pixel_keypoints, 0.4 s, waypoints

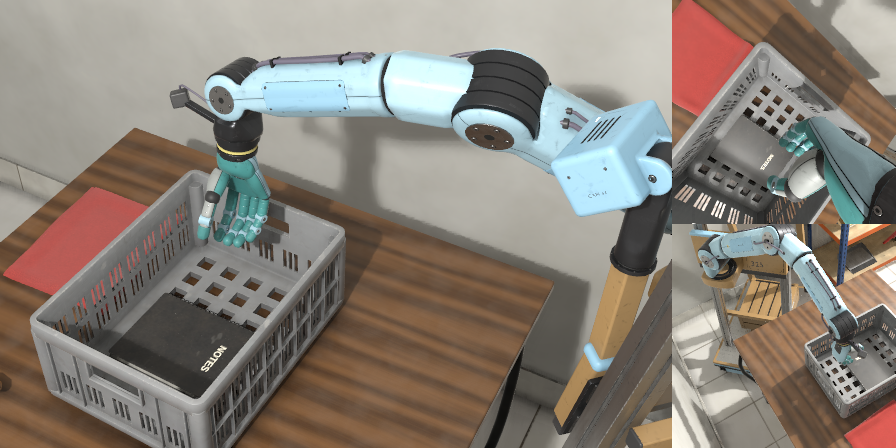R -183 12 1466, -36 93 3, 34 10 94, 47, tips 15 17 124, 21 78 125, 4 78 125, -12 78 122, -28 80 109. Camera 1935, 2 -74 -67

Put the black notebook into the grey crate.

R407321462363428452391443468t500487500i500513500m500512500r500513500l500513500
